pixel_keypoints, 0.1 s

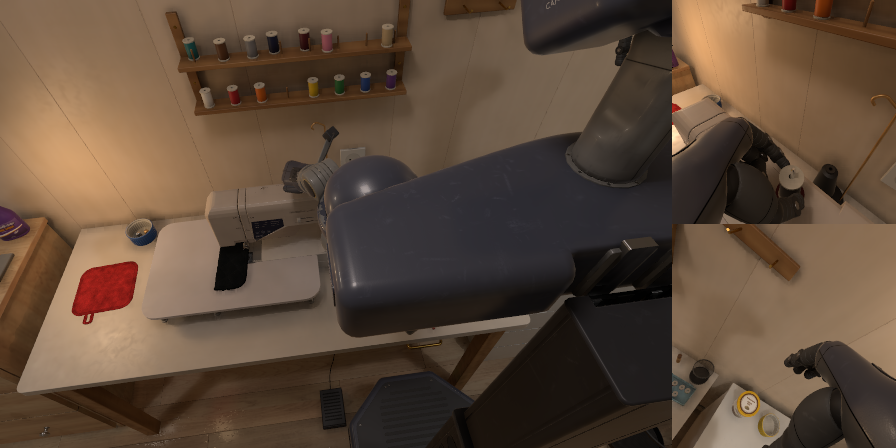R 545 -363 759, 3 64 77, -13 -76 64, 96, tips 15 -12 123, 21 106 124, 4 106 125, -13 107 122, -28 104 102. L -69 -122 974, 27 6 96, 92 29 -28, 17, tips 16 -25 125, 15 -69 126, 7 -45 63, -10 -43 56, -22 -42 51. Base. Camera 1749, -4 -64 -77

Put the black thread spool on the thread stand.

R798139500 L456415500482433498464425502t500511500i500489500m500500506r501502505l500501504 B500500500
